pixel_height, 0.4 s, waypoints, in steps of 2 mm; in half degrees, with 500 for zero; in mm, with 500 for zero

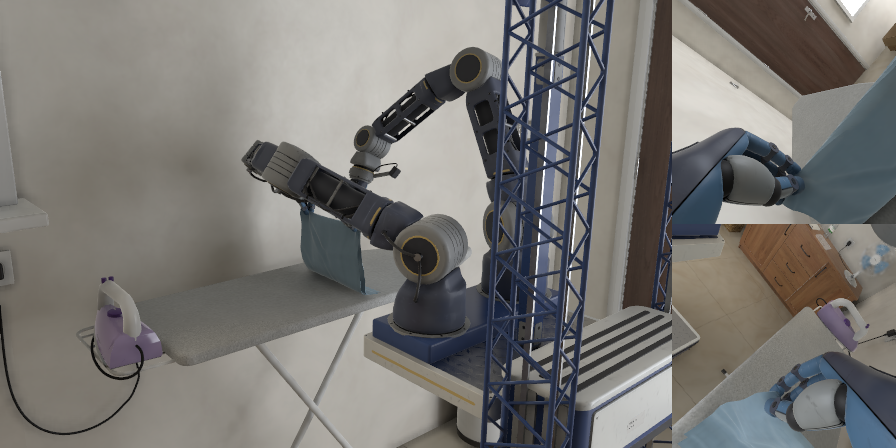R 50 421 1599, 17 98 13, -77 21 -61, 0, tips 14 38 103, 18 51 104, 3 42 106, -11 42 102. L -83 421 1768, 17 98 13, -77 21 -61, 0, tips 14 -36 105, 18 -47 105, 3 -42 106, -10 -39 103. Camera 1498, 0 25 97, 100 0 0

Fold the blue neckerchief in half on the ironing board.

R336248513511500487500t499508496i500499500m500496498r500500500 L288230514511500486500t500488495i499507498m501505497r500500500
